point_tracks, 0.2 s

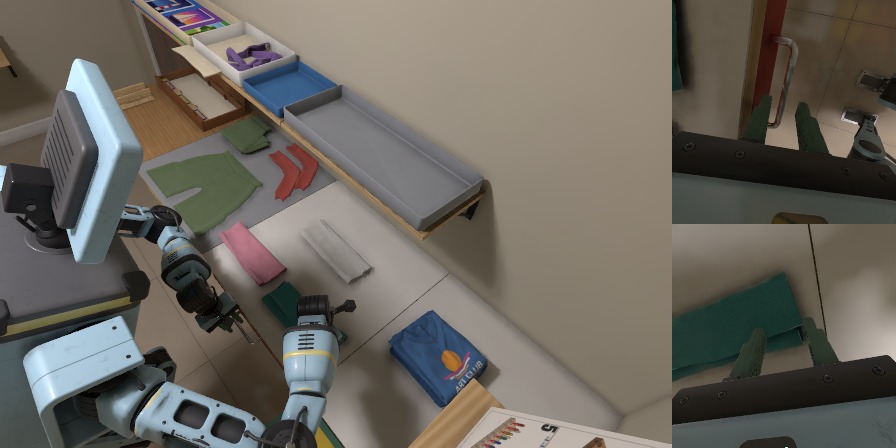R -24 310 1051, 12 54 83, 62 61 -49, 46. L -310 305 1171, 29 56 78, -74 65 -19, 30. Base. Camera 1831, 3 -66 -75
0: (319.5, 321.8, 0.952)
1: (319.1, 327.4, 1.067)
2: (333.8, 345.5, 1.035)
10: (212.0, 307.7, 1.078)
11: (226.7, 328.7, 1.166)
12: (239.6, 317.4, 1.176)
base: (0.000, 0.000, 0.000)

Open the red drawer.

0: (320.1, 322.0, 0.953)
1: (319.5, 327.8, 1.068)
2: (334.5, 345.5, 1.036)
10: (212.2, 308.6, 1.080)
11: (227.1, 329.6, 1.168)
12: (239.9, 318.2, 1.177)
